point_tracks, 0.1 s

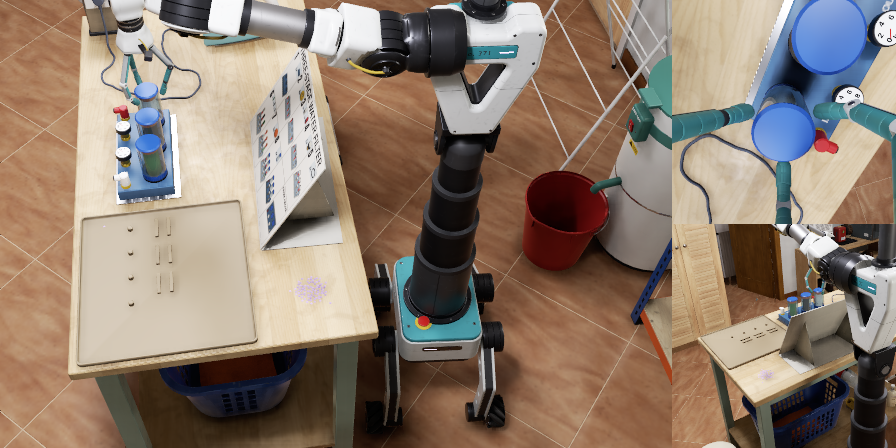R -468 -327 2057, -1 62 78, -100 3 -4, 64, tips 0 -38 199, 33 19 199, -33 19 199. Base. Camera 2414, 1 -62 -78
0: (136.5, 52.4, 1.963)
1: (162.2, 90.0, 2.058)
2: (128.0, 91.0, 2.055)
3: (0.000, -0.038, 0.199)
4: (0.033, 0.019, 0.199)
5: (-0.033, 0.019, 0.199)
base: (0.000, 0.000, 0.000)

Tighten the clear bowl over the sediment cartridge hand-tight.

0: (136.5, 52.4, 1.963)
1: (160.0, 83.0, 2.074)
2: (130.2, 98.1, 2.040)
3: (0.000, -0.039, 0.199)
4: (0.034, 0.019, 0.199)
5: (-0.034, 0.020, 0.199)
